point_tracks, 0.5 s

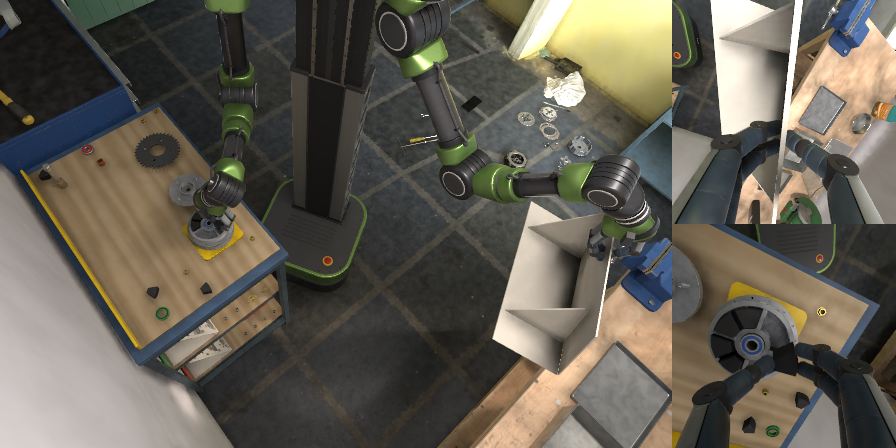R -351 -7 1311, -4 46 89, 93 33 -13, 21, tips 0 -18 145, 12 20 147, -12 20 146. L 584 62 948, 14 52 84, 90 28 -32, 0, tips 0 6 145, 12 -7 146, -12 -8 146. Base. Camera 2176, 7 -44 -89
0: (208.8, 200.4, 1.205)
1: (211.2, 218.4, 1.314)
2: (223.6, 222.9, 1.309)
3: (0.000, -0.018, 0.145)
4: (0.012, 0.020, 0.147)
5: (-0.012, 0.020, 0.146)
10: (629.3, 222.6, 0.847)
11: (610.6, 253.0, 0.945)
12: (600.4, 250.2, 0.951)
13: (0.000, 0.006, 0.145)
14: (0.012, -0.007, 0.146)
15: (-0.012, -0.008, 0.146)
base: (0.000, 0.000, 0.000)

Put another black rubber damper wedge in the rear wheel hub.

0: (207.6, 200.5, 1.213)
1: (212.5, 218.7, 1.322)
2: (220.1, 222.0, 1.318)
3: (0.000, -0.007, 0.142)
4: (0.012, 0.009, 0.144)
5: (-0.012, 0.010, 0.143)
10: (629.6, 222.3, 0.846)
11: (610.9, 252.8, 0.944)
12: (600.6, 250.0, 0.950)
13: (0.000, -0.016, 0.132)
14: (0.012, 0.013, 0.134)
15: (-0.012, 0.013, 0.134)
